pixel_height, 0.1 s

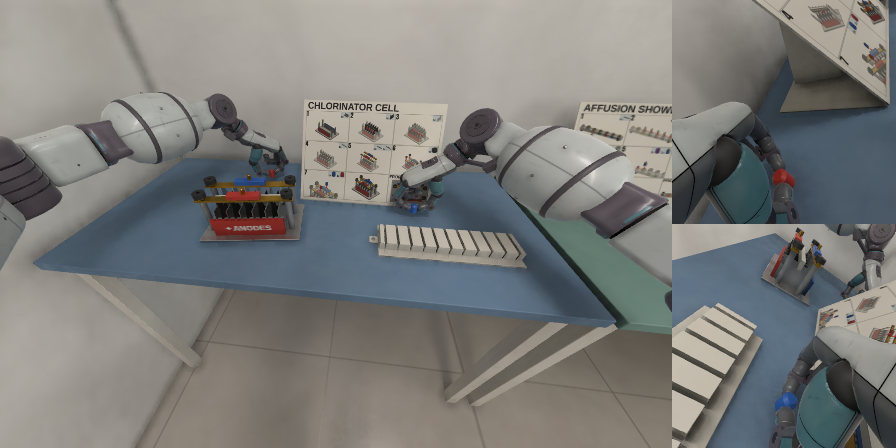R 225 398 531, 0 100 0, -99 0 16, 6, tips 24 38 133, 27 74 135, 9 55 79. L -234 396 745, 0 100 0, -84 0 -55, 5, tips 24 -38 133, 27 -73 135, 9 -54 80. Camera 421, 0 65 76, 100 0 0

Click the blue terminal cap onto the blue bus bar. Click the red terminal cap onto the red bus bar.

R411205035500500500494t501504498i501496498m500500500 L270170037500500500495t501496498i501505498m500499499
